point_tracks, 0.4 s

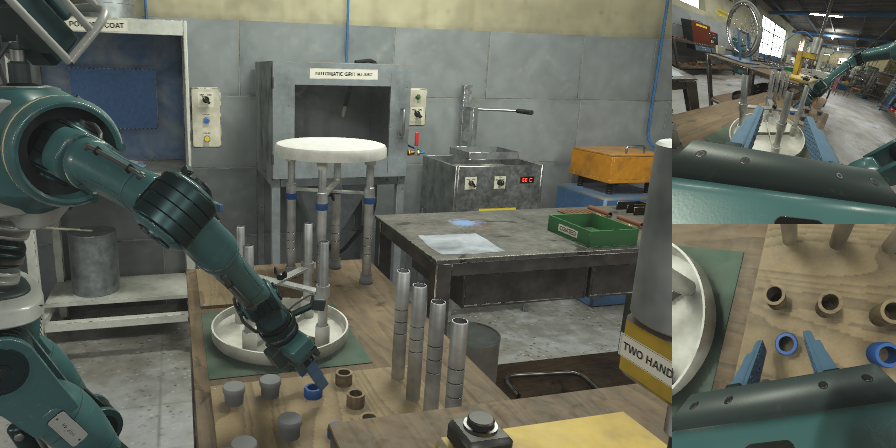R -47 288 1142, 40 75 52, 61 21 -77, 53. L -331 -38 1553, 68 20 -70, -73 16 -67, 56. Base. Camera 607, 2 -97 -25
0: (282.2, 333.4, 1.079)
1: (299.8, 367.1, 1.170)
2: (321.8, 382.5, 1.114)
10: (183.5, 200.6, 1.637)
11: (194.0, 210.6, 1.527)
12: (219.5, 206.5, 1.578)
base: (0.000, 0.000, 0.000)

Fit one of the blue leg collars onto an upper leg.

0: (282.4, 341.7, 1.083)
1: (299.9, 374.7, 1.173)
2: (321.9, 390.4, 1.118)
10: (183.6, 200.6, 1.637)
11: (194.1, 210.6, 1.527)
12: (219.6, 206.5, 1.578)
